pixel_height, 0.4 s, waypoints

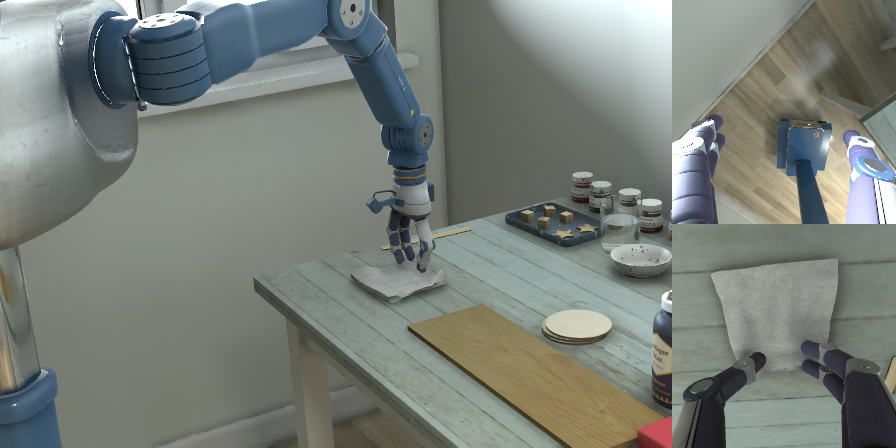R 84 718 1770, -1 100 1, -45 -2 89, 38, tips 0 -29 145, 12 26 146, -12 27 146. L -484 452 2032, 0 100 0, 95 0 -31, 126, tips 0 75 145, 12 -74 147, -12 -74 147. Camera 759, -3 34 94, 100 8 0

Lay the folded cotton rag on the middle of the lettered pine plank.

R410251063500500500524t500488500i500513500m500512500 L106102307500500500500
